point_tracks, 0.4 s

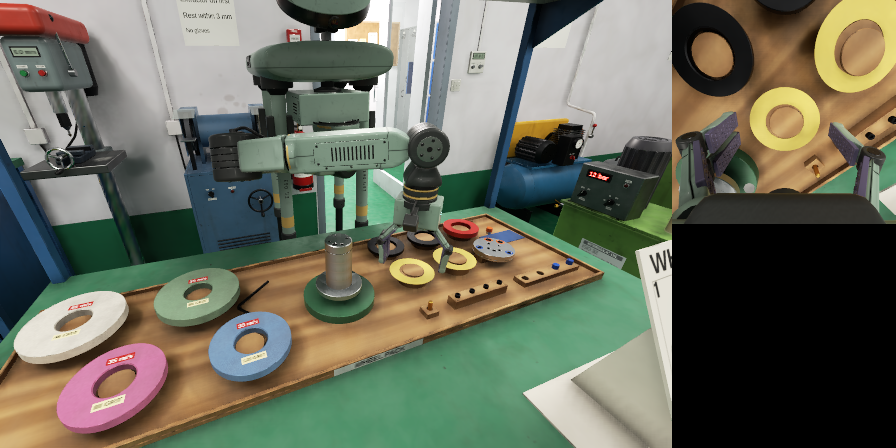R 161 81 642, 2 89 45, 91 17 -37, 108. Base. Camera 418, -1 -89 -45
0: (417.1, 209.4, 0.587)
1: (381.8, 254.8, 0.666)
2: (442.8, 268.1, 0.618)
base: (0.000, 0.000, 0.000)

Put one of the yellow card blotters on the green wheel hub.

0: (417.2, 214.8, 0.594)
1: (382.1, 259.1, 0.672)
2: (442.6, 272.7, 0.624)
